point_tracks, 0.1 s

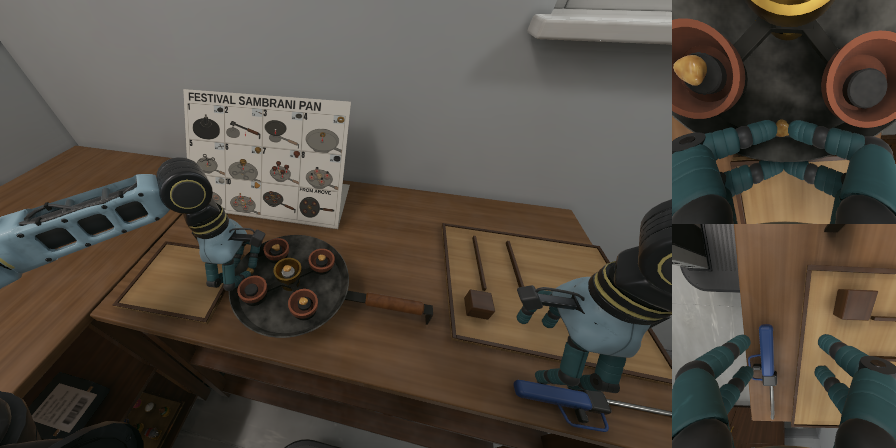R 300 174 375, 0 70 71, 17 -70 69, 66, tips 19 -41 132, 19 41 131, -19 41 131, -19 -41 131. L -187 102 540, 17 72 67, -25 69 -68, 8, tips 19 11 109, 19 -13 109, -19 -7 109, -19 7 109. Base. Head 12 45. Camera 493, 0 -71 -71
0: (609.2, 304.5, 0.290)
1: (559.8, 379.2, 0.346)
2: (536.1, 317.1, 0.405)
3: (0.019, -0.041, 0.132)
4: (0.019, 0.041, 0.131)
5: (-0.019, 0.041, 0.131)
6: (-0.019, -0.041, 0.131)
10: (215.7, 231.8, 0.460)
11: (240.1, 278.9, 0.530)
12: (246.7, 267.7, 0.549)
13: (0.019, 0.011, 0.109)
14: (0.019, -0.013, 0.109)
15: (-0.019, -0.007, 0.109)
16: (-0.019, 0.007, 0.109)
base: (0.000, 0.000, 0.000)
head: (0.210, 0.784)

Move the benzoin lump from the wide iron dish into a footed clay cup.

0: (609.2, 304.5, 0.290)
1: (559.9, 379.3, 0.345)
2: (536.1, 317.0, 0.405)
5: (-0.019, 0.042, 0.131)
6: (-0.019, -0.042, 0.131)
10: (214.5, 233.5, 0.458)
11: (240.1, 279.8, 0.529)
12: (245.6, 268.7, 0.548)
14: (0.019, -0.013, 0.108)
15: (-0.019, -0.007, 0.108)
16: (-0.019, 0.007, 0.108)
